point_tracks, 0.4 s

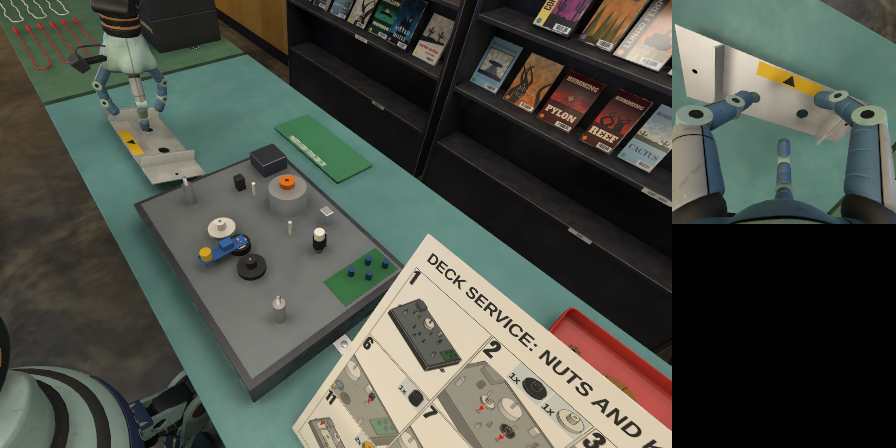R -396 -225 719, -18 72 67, -51 -65 56, 77, tips 0 -47 147, 40 23 146, -40 23 146. Base. Camera 1295, 6 -66 -75
0: (125.5, 48.6, 0.639)
1: (143.1, 122.9, 0.691)
2: (133.4, 100.1, 0.746)
3: (0.000, -0.047, 0.147)
4: (0.040, 0.023, 0.146)
5: (-0.040, 0.023, 0.146)
base: (0.000, 0.000, 0.000)

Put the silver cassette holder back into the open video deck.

0: (127.9, 53.2, 0.645)
1: (135.3, 127.3, 0.689)
2: (141.6, 103.4, 0.759)
3: (0.000, -0.049, 0.146)
4: (0.042, 0.025, 0.146)
5: (-0.043, 0.025, 0.146)
